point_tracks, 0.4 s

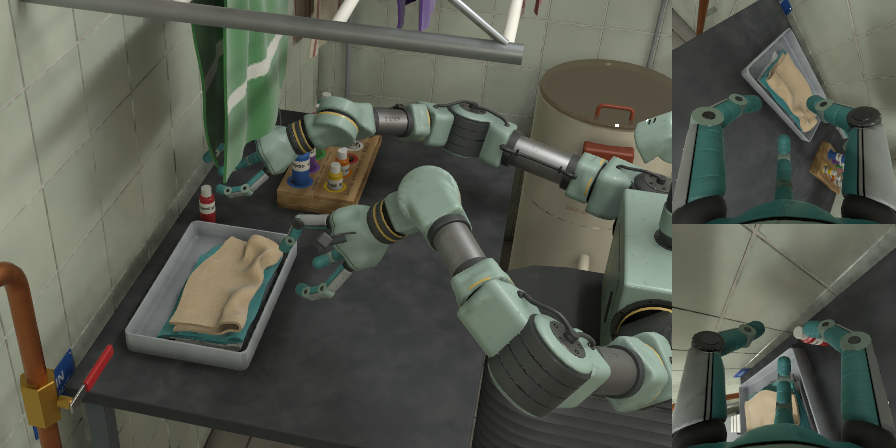R -212 -95 1714, -91 36 22, 42 73 54, 51, tips 0 -34 147, 29 17 147, -29 17 147. L -46 60 1374, -72 39 58, -61 -75 -26, 59, tips 0 38 147, 32 -18 146, -32 -19 146. Base. Camera 1027, 3 -82 -57
0: (277.6, 145.9, 1.687)
1: (209.1, 155.7, 1.695)
2: (228.1, 185.4, 1.733)
3: (0.000, -0.034, 0.147)
4: (0.029, 0.017, 0.147)
5: (-0.029, 0.017, 0.147)
10: (363.8, 232.5, 1.304)
11: (286.6, 244.0, 1.364)
12: (320.1, 283.6, 1.384)
13: (0.000, 0.038, 0.147)
14: (0.032, -0.018, 0.146)
15: (-0.032, -0.019, 0.146)
base: (0.000, 0.000, 0.000)

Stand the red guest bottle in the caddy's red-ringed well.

0: (275.9, 146.8, 1.689)
1: (207.5, 156.3, 1.697)
2: (226.4, 186.2, 1.734)
3: (0.000, -0.033, 0.147)
5: (-0.028, 0.017, 0.147)
10: (363.8, 232.4, 1.304)
11: (286.5, 243.8, 1.364)
12: (320.2, 283.6, 1.384)
13: (0.000, 0.037, 0.147)
14: (0.032, -0.019, 0.146)
